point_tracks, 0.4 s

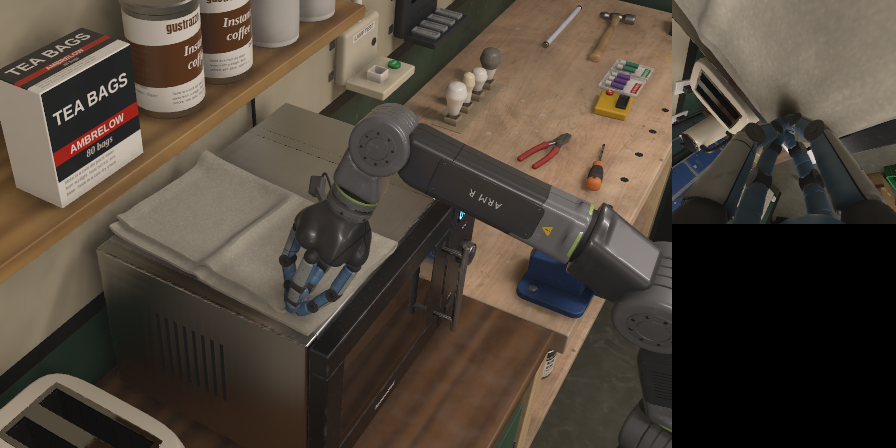R -49 96 1133, -42 77 47, 80 57 -20, 1, tips 0 -6 149, 10 -2 149, -3 11 150, -8 1 151. Camera 1093, 3 -78 -62
0: (336.5, 225.6, 1.076)
1: (290.7, 292.2, 1.135)
2: (303.5, 301.6, 1.131)
3: (0.000, -0.006, 0.149)
4: (0.010, -0.002, 0.149)
5: (-0.003, 0.011, 0.150)
6: (-0.008, 0.001, 0.151)

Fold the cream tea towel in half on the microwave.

0: (337.5, 217.5, 1.063)
1: (291.4, 285.5, 1.122)
2: (303.7, 294.6, 1.118)
3: (0.000, 0.012, 0.138)
4: (-0.016, 0.000, 0.133)
5: (0.000, -0.016, 0.133)
6: (0.019, 0.000, 0.134)
